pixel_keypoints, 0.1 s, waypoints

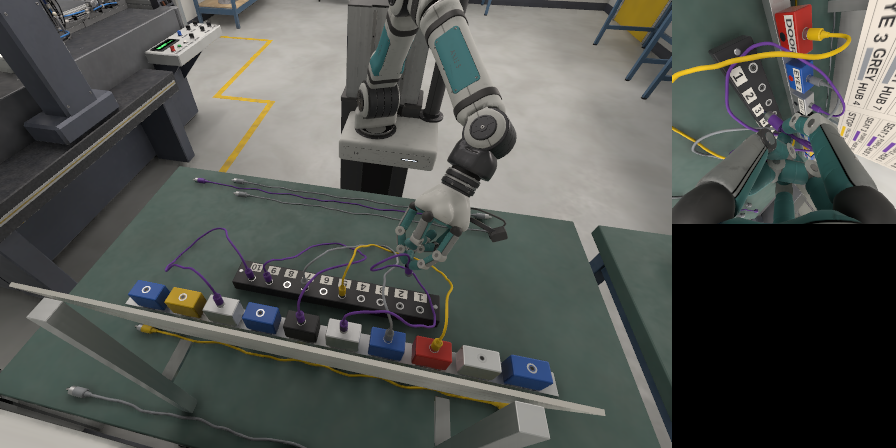R 140 68 583, -45 86 25, -87 -37 -32, 22, tips 0 23 110, 9 -2 144, -16 -18 82, -5 8 144, -23 -8 146. Base. Camera 619, 0 -66 -75

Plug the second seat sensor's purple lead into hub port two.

R602514534575598531560589533t500504490i494504496m503502512r506495495l500500500 B500500500
